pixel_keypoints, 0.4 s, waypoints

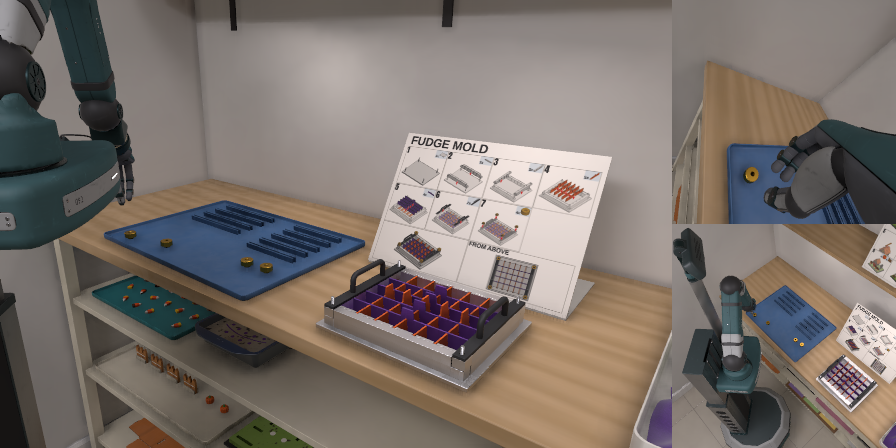R -488 -62 1214, 0 94 33, -10 -33 94, 17, tips 15 31 125, 24 63 125, 7 63 125. Base. Camera 1309, 0 -95 -33

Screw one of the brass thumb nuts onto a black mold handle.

R286417552290494545295484555t500491500i500507500m500508500 B500500500
